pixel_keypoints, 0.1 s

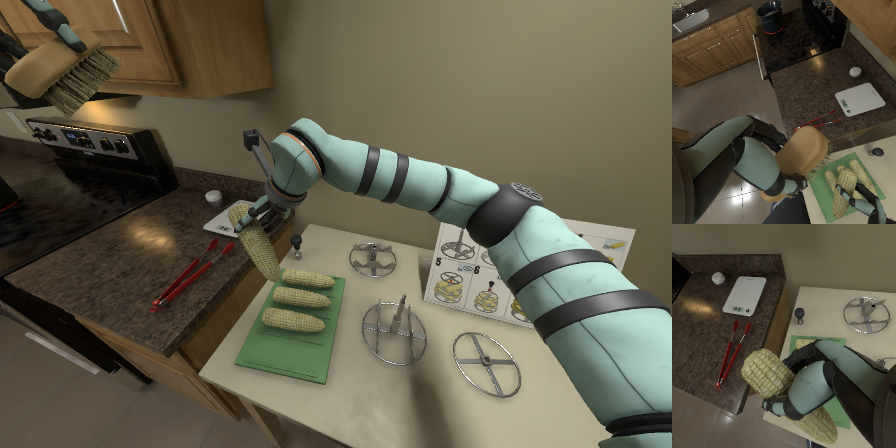R -167 9 428, -80 58 14, 25 12 96, 33, tips 12 16 104, 18 60 105, 3 61 105. L -281 -168 223, 45 53 72, 89 -35 -29, 37, tips 13 -13 105, 18 -62 105, 3 -63 105. Base. Camera 1445, 1 -80 -60

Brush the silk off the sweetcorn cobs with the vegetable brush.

R454477509411546555424541518t505541483i499473489m501484494 L071060445219226495185251445t505469491i498520493m500510497 B500500500
